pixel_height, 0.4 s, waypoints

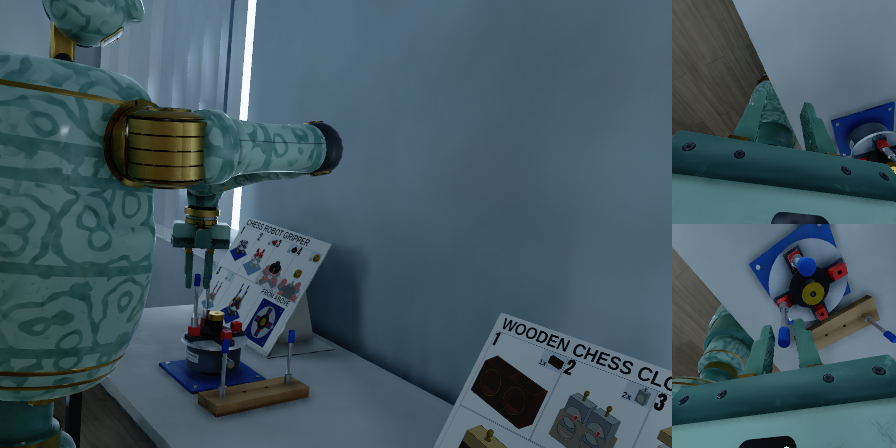R -250 326 1339, 0 100 0, 95 0 31, 24. L -499 332 1500, 0 100 0, 100 0 2, 42. Base. Camera 528, 1 13 99, 100 -10 0

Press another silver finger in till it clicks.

R204267238499499500512 L101258196
